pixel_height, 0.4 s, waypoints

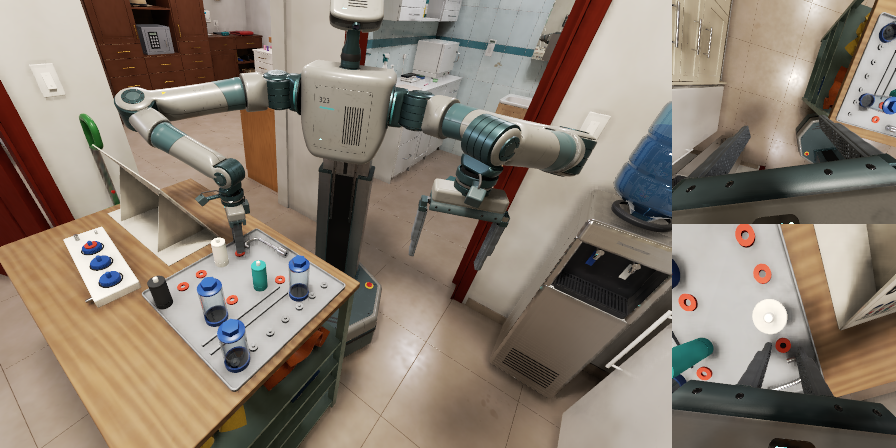R -270 680 774, 0 100 0, -42 0 91, 46. L 269 429 489, 0 100 0, -97 0 24, 128. Base. Camera 727, 5 60 80, 100 -8 0

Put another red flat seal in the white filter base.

R239250017500489500500 L444255297500500500500 B500500500
